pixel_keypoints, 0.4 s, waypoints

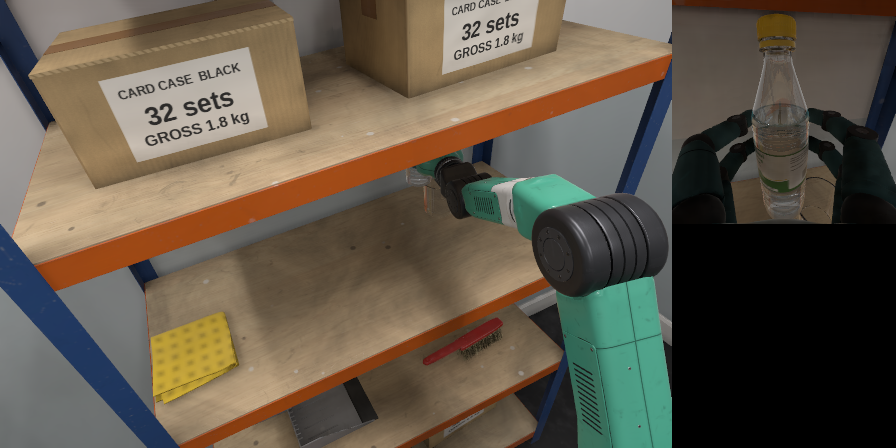R 189 -196 952, -22 -58 78, 97 -23 10, 51, tips 18 -36 146, 18 31 146, -18 31 146, -18 -36 146. Camera 691, -12 -77 -62

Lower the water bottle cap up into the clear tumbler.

R610400509578368510601360507t500530491i500458482m500458482r500545482
